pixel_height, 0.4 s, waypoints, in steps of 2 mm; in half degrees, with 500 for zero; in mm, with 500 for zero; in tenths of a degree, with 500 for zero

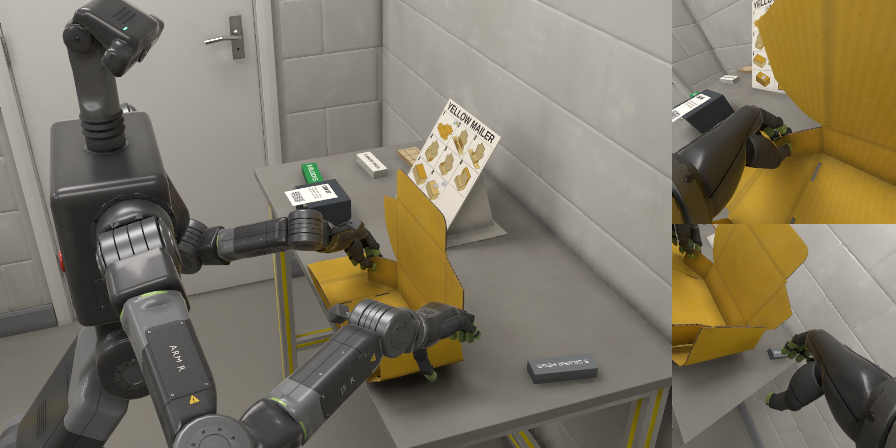R 150 833 976, 32 93 16, 55 -32 78, 68, tips 15 5 124, 21 88 126, 4 89 126, -12 89 122, -28 91 109. L 51 955 1412, 45 89 -1, -34 16 -93, 0, tips 17 -47 122, 27 -56 125, 3 -61 124, -12 -55 122, -28 -57 110. Base. Camera 1802, -1 51 86, 100 3 0

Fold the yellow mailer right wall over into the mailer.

R404370468483474520499t500500500m500500500r500501500l500501500 L371268420499500501500t502479490i493519491m501512494r500500500l500500500 B500500500
